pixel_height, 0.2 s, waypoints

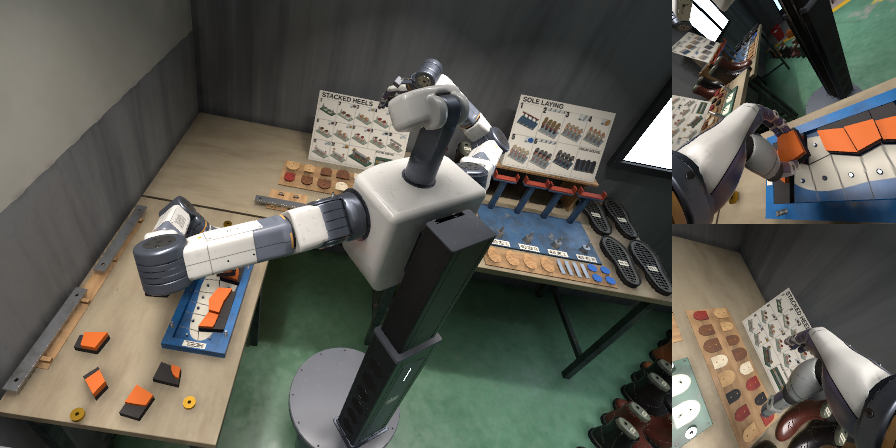R 313 689 1349, 0 100 0, -50 0 86, 96, tips 15 -12 123, 21 106 124, 4 106 125, -13 107 122, -28 104 102. L -174 967 806, 5 100 2, -99 6 -15, 45, tips 14 -16 124, 24 -74 126, 6 -77 125, -10 -42 56, -22 -42 51. Camera 1066, 11 68 73, 99 -16 0

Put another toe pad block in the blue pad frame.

R389113377 L226267096499513500486t501482497i499509498m501509498r500501500l501500500
